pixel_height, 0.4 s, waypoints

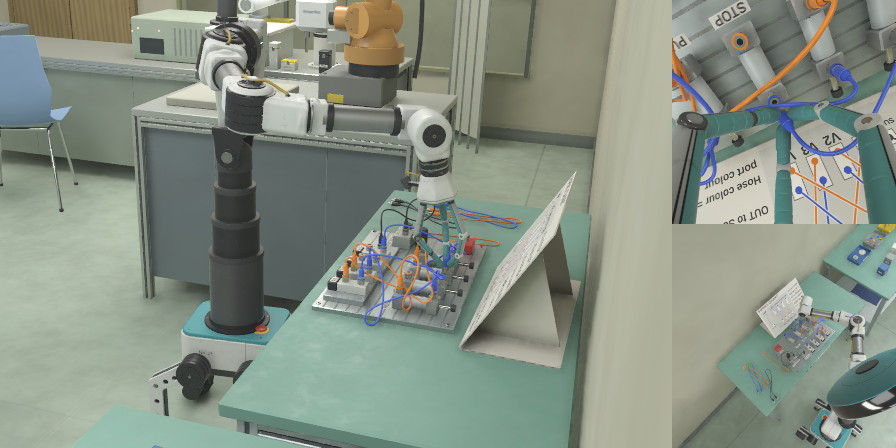R 252 692 1609, 18 98 3, 94 -19 27, 9, tips 0 -11 199, 10 5 199, -10 5 199. Base. Camera 787, 1 36 93, 100 -3 0

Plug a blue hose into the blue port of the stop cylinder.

R443265084501501500491t500503499i493497498m507497498 B500500500
